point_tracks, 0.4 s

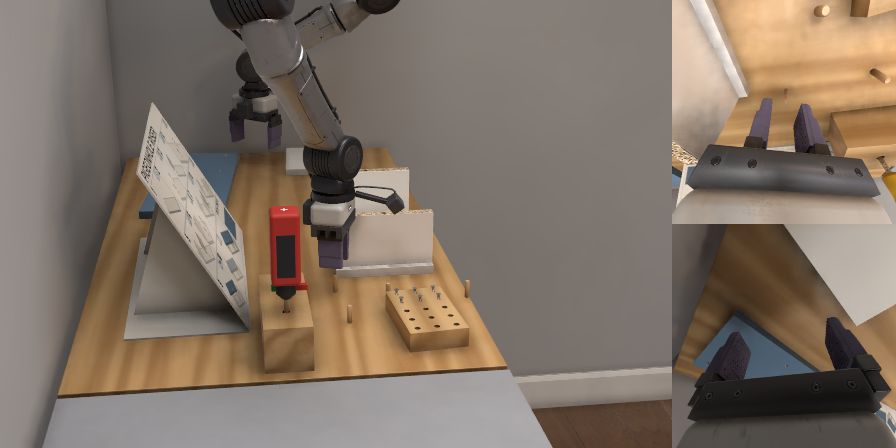R -185 -198 2298, 1 93 36, 84 19 -50, 94. L -3 53 1640, 1 93 36, -24 35 -91, 30. Base. Camera 1477, -1 -93 -36
0: (253.0, 86.5, 2.255)
1: (235.4, 134.1, 2.326)
2: (274.9, 141.1, 2.269)
10: (332.3, 186.3, 1.597)
11: (329.3, 261.0, 1.617)
12: (336.5, 249.6, 1.662)
base: (0.000, 0.000, 0.000)

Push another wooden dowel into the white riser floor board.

0: (253.0, 86.6, 2.255)
1: (235.4, 134.1, 2.326)
2: (274.9, 141.1, 2.269)
10: (331.5, 188.4, 1.597)
11: (328.6, 263.1, 1.617)
12: (335.8, 251.7, 1.662)
